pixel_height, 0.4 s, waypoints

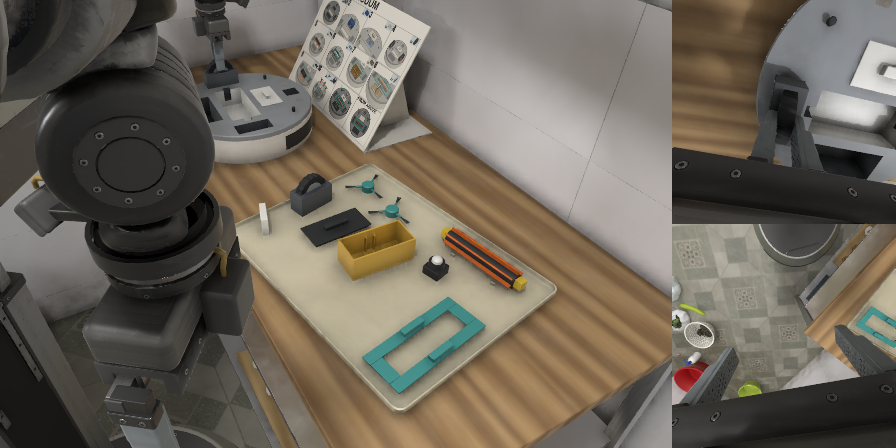R -97 332 220, 0 100 0, 16 0 99, 110. L -285 544 1255, 0 100 -1, 44 -1 -90, 16. Base. Camera 668, 0 64 76, 100 0 0

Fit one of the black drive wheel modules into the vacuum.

R199380335 L218064120500500500484 B500500500
